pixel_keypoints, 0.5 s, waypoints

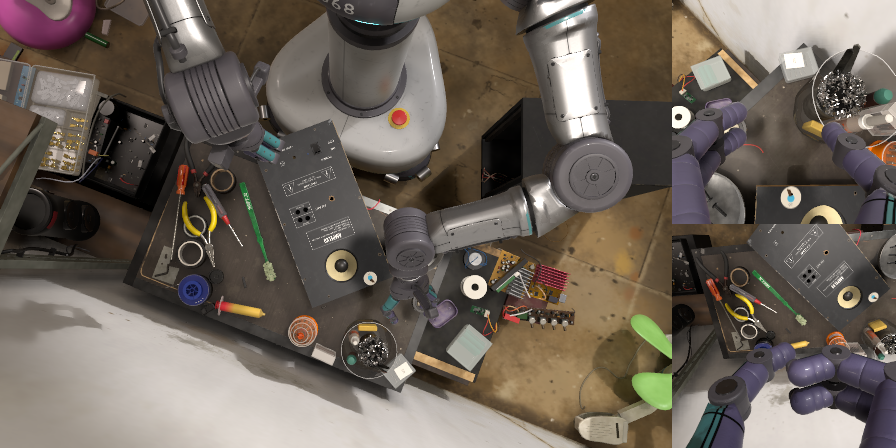R -100 -89 620, 0 8 100, 93 36 -3, 0, tips 0 0 96, 8 7 72, -8 7 72. L 112 134 824, 11 67 73, -94 31 -14, 39, tips 0 26 96, 8 -24 97, -8 -25 97. Camera 989, 0 -8 -100

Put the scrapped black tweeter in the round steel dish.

R390337500t500500500i500500500m500500500 L577570520564633537598598536t500503500i500495500m500497500
